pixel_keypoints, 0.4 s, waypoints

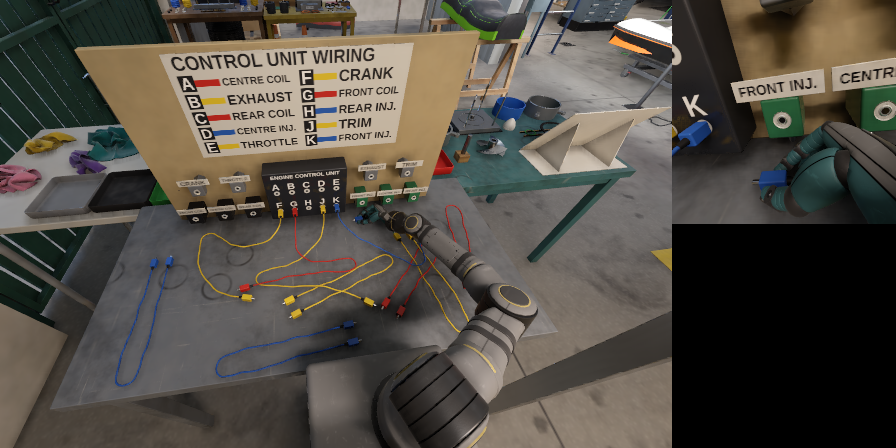R 83 -18 939, -82 33 48, 8 -75 65, 6, tips 13 25 105, 13 52 106, 5 37 63. Base. Head -8 49. Camera 706, 0 -66 -75

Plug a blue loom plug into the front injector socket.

R555472501523493504523488497t501513496i502486495m500500497 B500500500
